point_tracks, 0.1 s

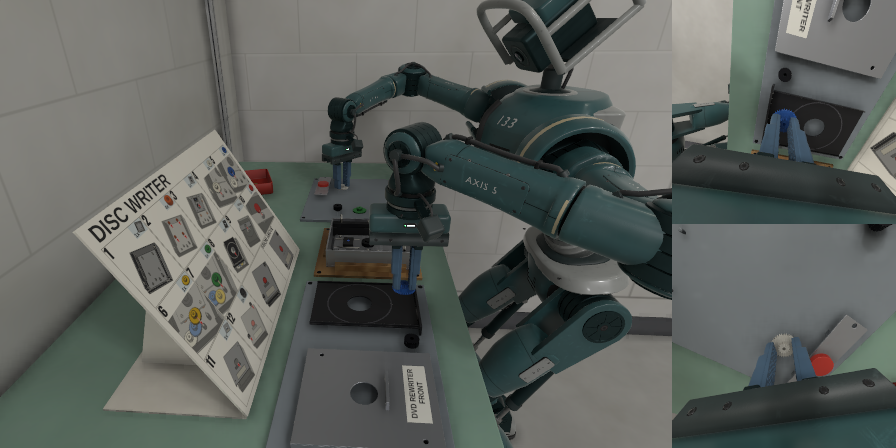R 18 -118 1204, 1 89 45, -75 30 -58, 23. L 106 87 642, 2 89 45, -100 -2 7, 12. Base. Camera 448, -1 -89 -45
0: (341.1, 141.5, 1.150)
1: (346.5, 180.5, 1.216)
2: (335.6, 184.0, 1.191)
10: (408.1, 208.4, 0.589)
11: (392.9, 278.8, 0.644)
12: (414.0, 279.3, 0.641)
base: (0.000, 0.000, 0.000)

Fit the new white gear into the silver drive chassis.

0: (341.1, 141.9, 1.151)
1: (344.6, 181.4, 1.212)
2: (337.5, 183.7, 1.196)
10: (408.0, 208.5, 0.589)
11: (394.7, 278.9, 0.643)
12: (412.2, 279.3, 0.641)
